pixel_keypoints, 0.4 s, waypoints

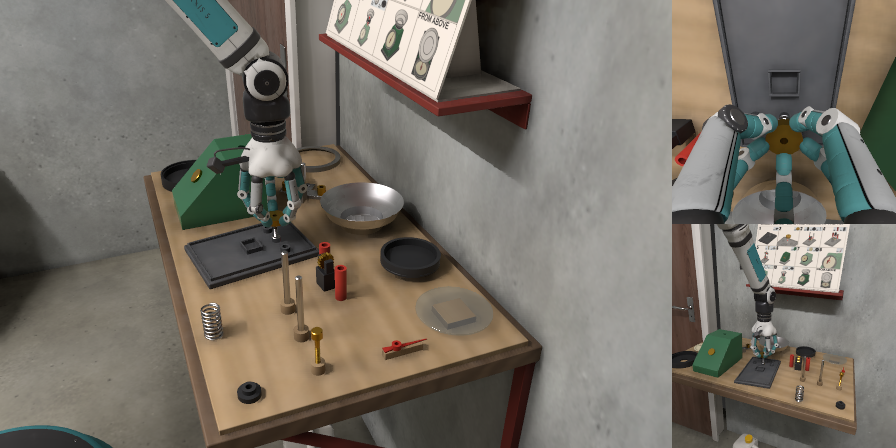R -111 -19 1089, 1 87 50, 42 -46 78, 33, tips 0 -24 146, 23 -8 147, 15 20 146, -14 19 146, -23 -8 146. Base. Camera 604, -1 -87 -50

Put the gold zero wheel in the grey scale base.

R434398504433496509443481498t500509496i483504492m491488493r508487493l514507493 B500500500
